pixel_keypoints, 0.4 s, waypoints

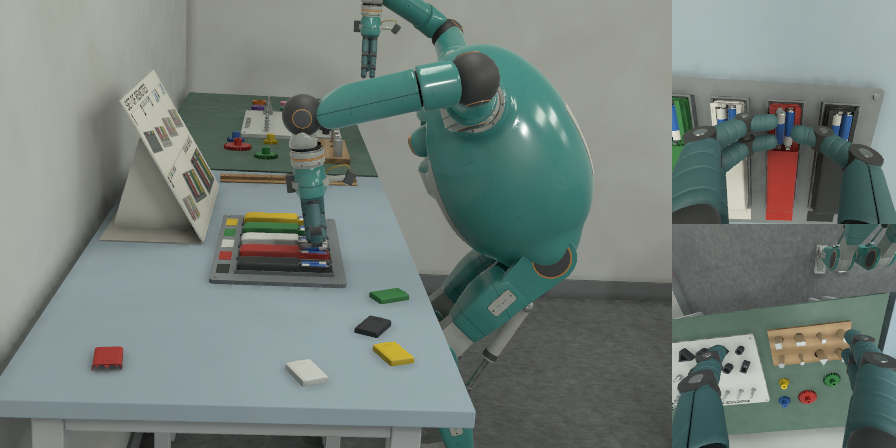R 88 -431 2495, -6 95 29, -2 29 -96, 126, tips 0 -75 146, 12 74 147, -12 74 147. L -34 36 1600, 10 95 30, 6 29 -95, 12, tips 0 15 130, 12 -14 131, -12 -14 131. Base. Camera 537, 6 -96 -29

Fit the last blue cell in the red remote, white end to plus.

R533204500 L481442496479545494478534498t500500500i500500500m500500500 B500500500
